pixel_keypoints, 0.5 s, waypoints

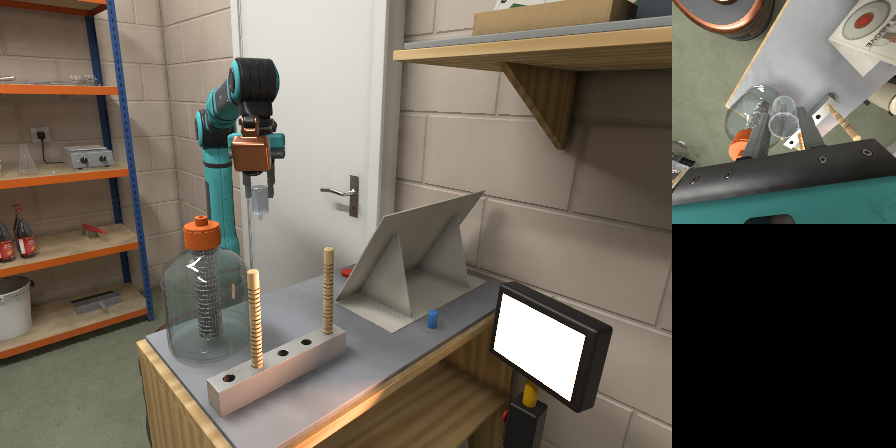R -163 -69 883, -1 96 29, 100 -1 5, 36. Camera 517, 1 -96 -29

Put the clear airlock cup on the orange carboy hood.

R366320384359419385383417392
